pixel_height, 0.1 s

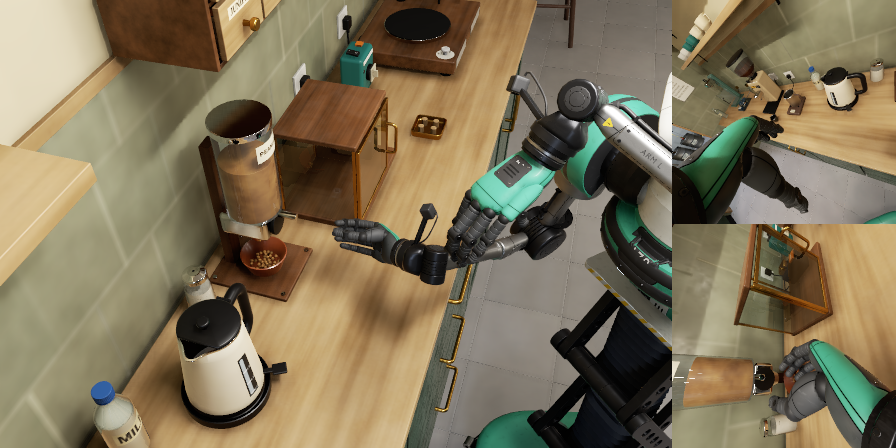R -40 990 999, -99 -12 12, 5 49 87, 40, tips 15 19 125, 21 75 126, 4 73 125, -13 73 121, -28 74 110. L 180 674 661, 0 100 0, 90 0 43, 96, tips 15 12 123, 21 -106 124, 4 -106 125, -13 -107 122, -28 -104 102. Camera 1181, -3 70 72, 100 5 0

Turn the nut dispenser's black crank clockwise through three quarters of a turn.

R353229199500500500532t500481500i500517500m500520500r501519500l500517499 L487233508
